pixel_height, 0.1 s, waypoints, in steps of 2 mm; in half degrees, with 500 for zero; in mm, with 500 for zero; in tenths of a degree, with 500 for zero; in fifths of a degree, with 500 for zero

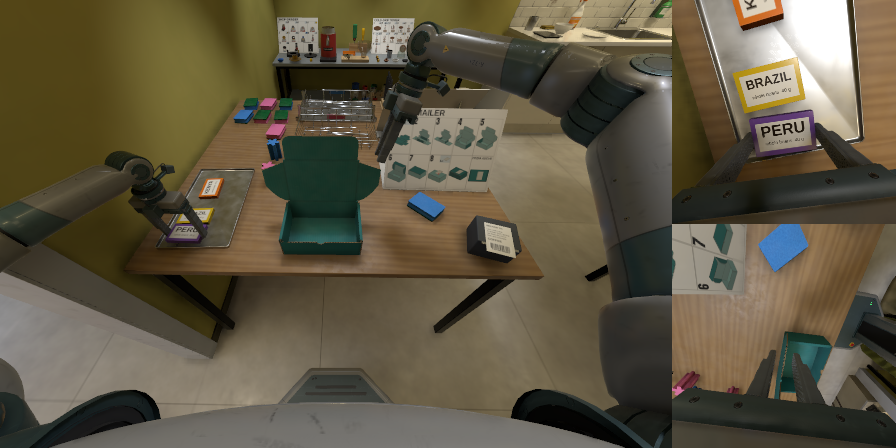R 131 373 572, -25 96 -10, 1 -10 -99, 30. L -498 592 454, 1 100 0, 100 -1 -3, 108. Base. Head 0 50. Camera 1402, 0 77 64, 100 0 0

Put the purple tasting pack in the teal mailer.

R380154514501499499500 L186224426502500501496 B500500500 E501500
